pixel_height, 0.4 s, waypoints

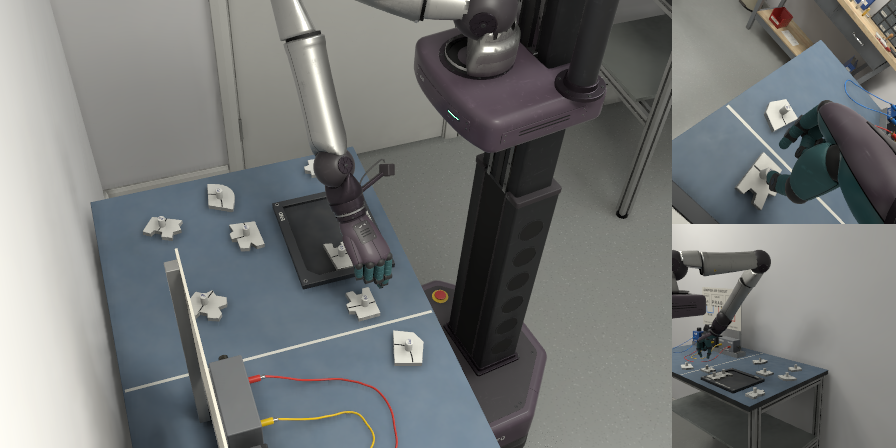R 78 1286 1045, 2 100 -1, 54 -2 -84, 17, tips 15 25 124, 15 69 125, 6 43 74, -10 40 66, -21 39 60. Camera 1378, 0 74 68, 100 0 0

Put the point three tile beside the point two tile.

R408327073501480502501t500500500i500500500m500500499r500500500l500500500
